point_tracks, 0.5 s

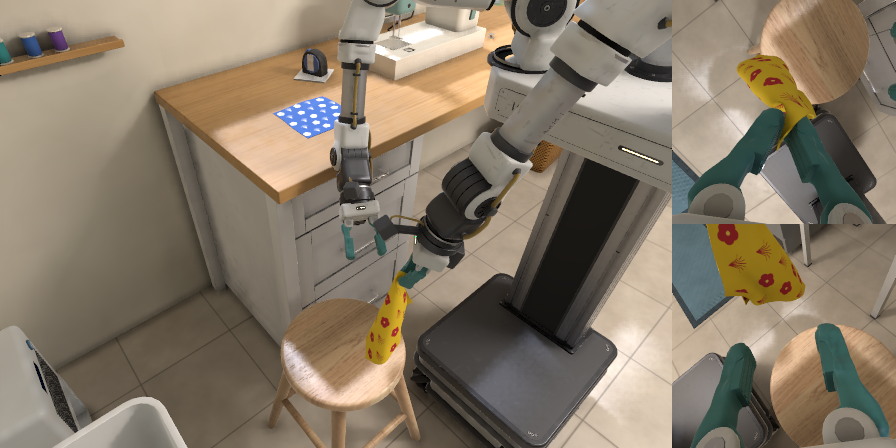R 57 50 827, 15 96 -23, -98 13 -12, 44. L 115 84 695, -33 67 66, 17 -65 74, 2. Camera 1332, -1 -75 -66
0: (354.5, 189.6, 0.855)
1: (381.1, 246.9, 0.831)
2: (348.2, 251.4, 0.823)
10: (444.3, 225.3, 0.615)
11: (407.4, 270.5, 0.703)
12: (406.7, 280.5, 0.687)

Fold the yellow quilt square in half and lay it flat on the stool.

10: (444.5, 225.5, 0.615)
11: (407.5, 271.0, 0.702)
12: (406.9, 280.2, 0.687)
